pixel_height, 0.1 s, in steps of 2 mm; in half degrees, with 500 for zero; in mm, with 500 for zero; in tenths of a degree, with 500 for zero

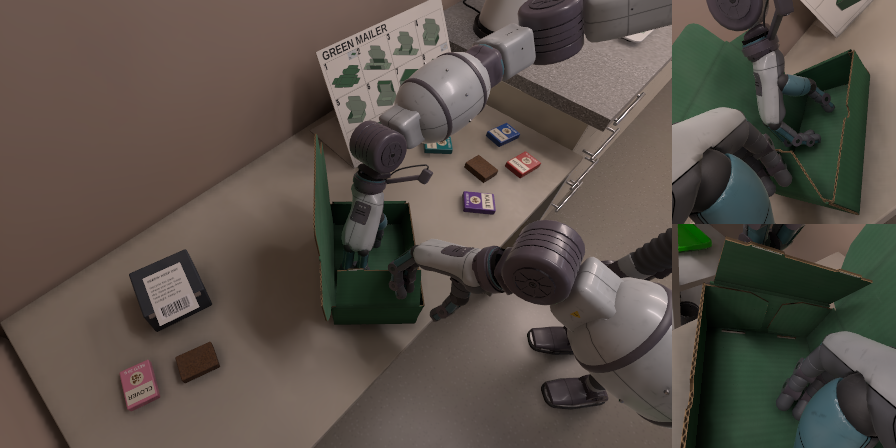R 76 799 503, 15 98 9, -49 15 -86, 47, tips 21 24 153, 30 91 155, 6 92 155. L 154 685 339, -20 96 -19, 69 0 -72, 46, tips 21 -25 153, 30 -91 155, 6 -91 154. Base. Camera 1628, 0 81 59, 100 0 0

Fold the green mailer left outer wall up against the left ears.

R369255410501500498503t500500500i500500500m500505502 L415294467495518505501t500500500i500500500m500500500 B500500500
